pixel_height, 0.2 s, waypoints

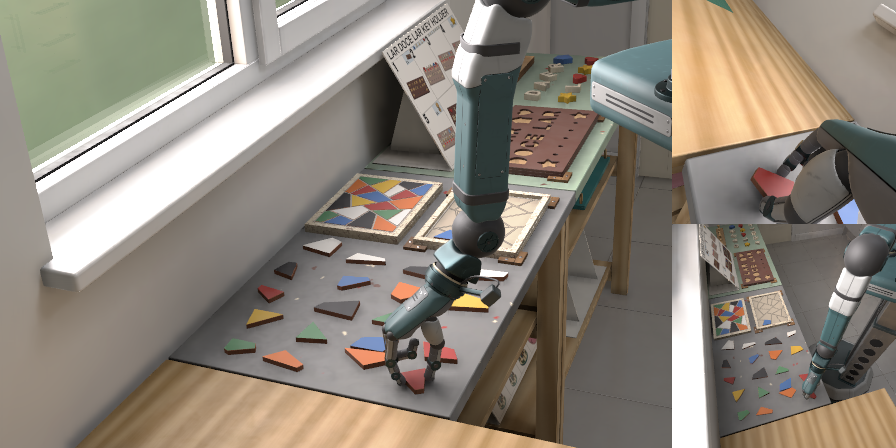R 50 851 1205, 3 100 -9, -99 2 -14, 14, tips 16 26 124, 15 68 125, 7 43 70. Base. Camera 866, -4 44 90, 100 8 0

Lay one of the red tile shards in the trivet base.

R414373017500501500486t500504499i500495499m500500500 B501500500
